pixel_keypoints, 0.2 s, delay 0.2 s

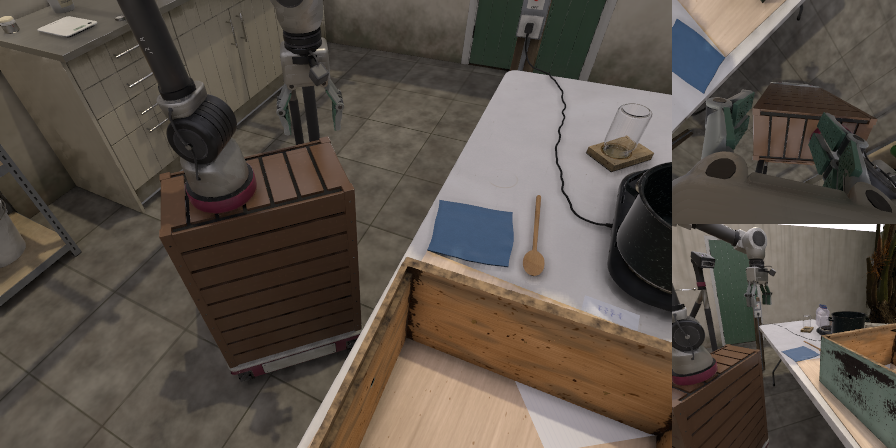R -47 -199 825, 6 70 71, -99 10 -2, 82. Camera 1591, -7 -70 -71

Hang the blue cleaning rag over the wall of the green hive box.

R512298574537376563494379572
